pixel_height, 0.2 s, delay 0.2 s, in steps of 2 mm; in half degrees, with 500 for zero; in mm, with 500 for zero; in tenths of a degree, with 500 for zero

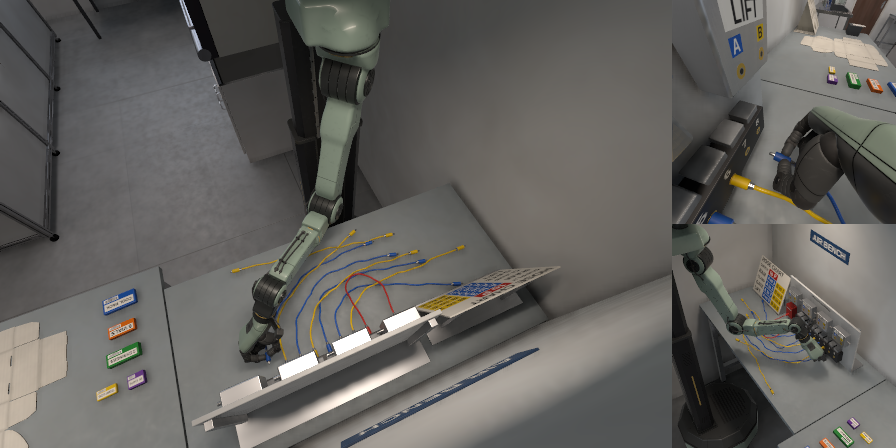R -220 1044 118, 32 88 -34, -92 20 -34, 0, tips 22 44 128, 25 68 131, 8 55 76, -13 52 67. Base. Camera 1968, -1 87 48, 100 1 0

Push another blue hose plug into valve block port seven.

R269358459499494499500t504520489i504481487m500500500r500501500 B500500500
